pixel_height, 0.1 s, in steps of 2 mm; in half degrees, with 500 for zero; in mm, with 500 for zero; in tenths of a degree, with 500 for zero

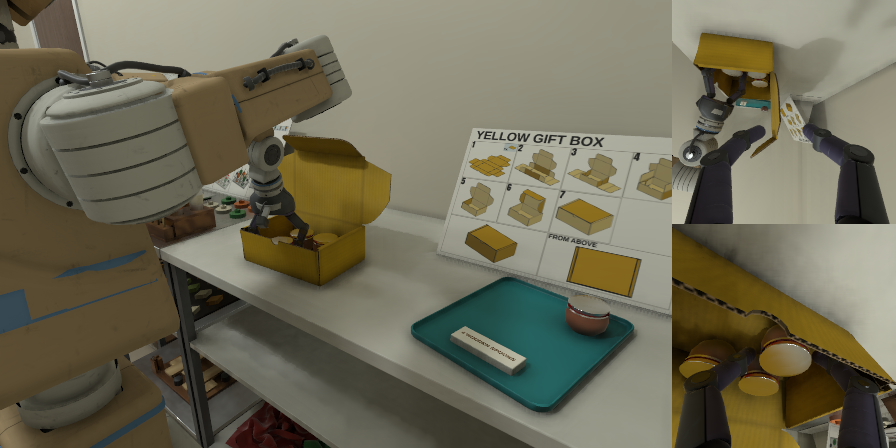R -131 339 837, 6 94 34, -99 0 17, 65, tips 0 -41 146, 0 41 146. L -195 164 1041, 74 51 -44, 47 6 88, 43, tips 0 30 146, 0 -30 147. Base. Camera 1178, -1 33 94, 100 3 0

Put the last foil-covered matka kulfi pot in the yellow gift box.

R280230434500500500499t500500500 L261150507500500500499t500500500i500500500
